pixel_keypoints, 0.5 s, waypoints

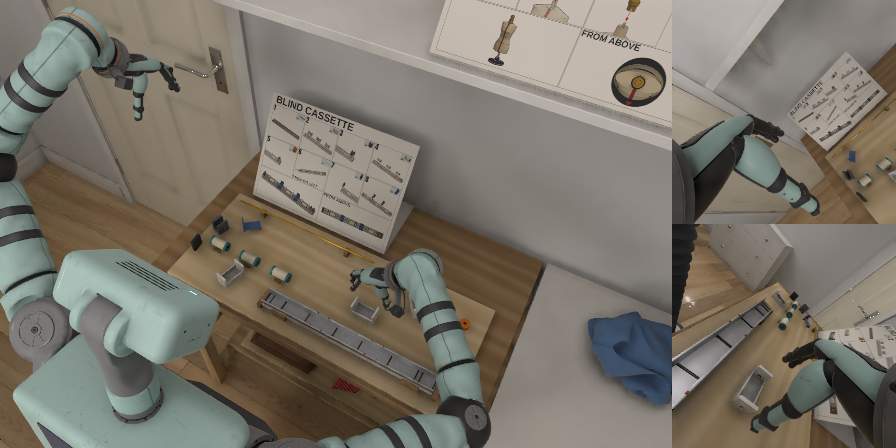R 78 163 1186, 0 62 78, -81 -46 37, 78, tips 13 -6 104, 18 85 106, 3 86 105. L -335 -231 983, 0 63 78, -50 68 -54, 81, tips 13 10 103, 18 -89 104, 3 -90 105. Base. Camera 1128, 0 -62 -78

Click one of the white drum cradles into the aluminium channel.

R533566512550625512510595510t500500500i500501500m500500500 L303230499303338499339294499 B500500500
